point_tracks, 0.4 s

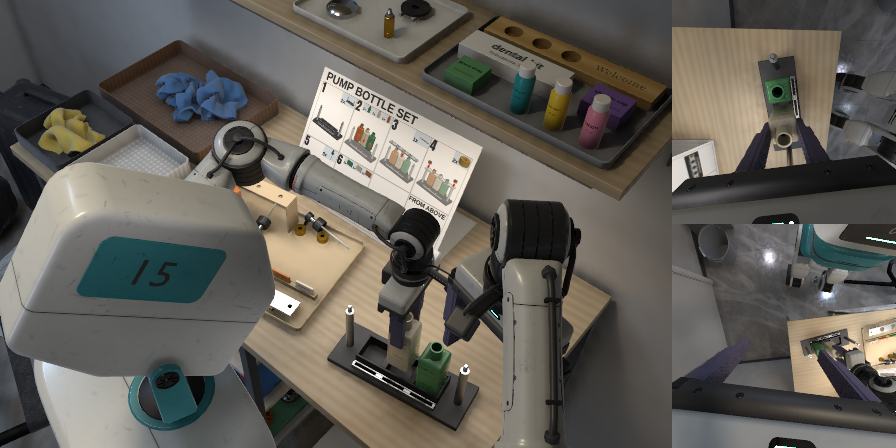R 184 181 850, 1 67 75, -54 -62 57, 128. L 122 187 1263, 1 67 74, -54 63 -56, 45. Base. Camera 1226, -1 -67 -74
0: (505.8, 318.1, 0.761)
1: (532.7, 423.8, 0.808)
2: (450.0, 331.3, 0.892)
10: (408.2, 288.2, 1.173)
11: (394.8, 342.1, 1.245)
12: (412.7, 315.9, 1.281)
base: (0.000, 0.000, 0.000)

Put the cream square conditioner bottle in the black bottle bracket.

0: (505.9, 318.1, 0.761)
1: (532.8, 423.8, 0.808)
2: (450.1, 331.3, 0.892)
10: (406.8, 299.4, 1.198)
11: (395.1, 349.9, 1.272)
12: (410.3, 327.3, 1.304)
